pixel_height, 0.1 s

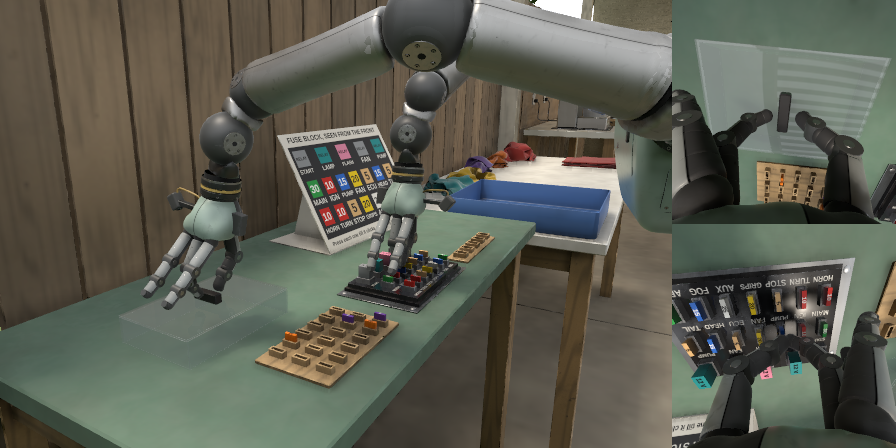R 121 317 927, -7 99 -10, -52 -12 -84, 0, tips 0 -2 142, 23 87 141, 0 8 147, -23 78 145. L -203 300 757, -19 98 3, 52 8 85, 26, tips 0 23 144, 23 -99 133, 0 -21 146, -23 -101 131. Base. Camera 373, 0 26 97, 100 1 0

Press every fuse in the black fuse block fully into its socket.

R400261050500500500500t500519489i500502498m500465477r500501500 L208287068500501500501t500500500i500496496m500500500r500497497 B500500500
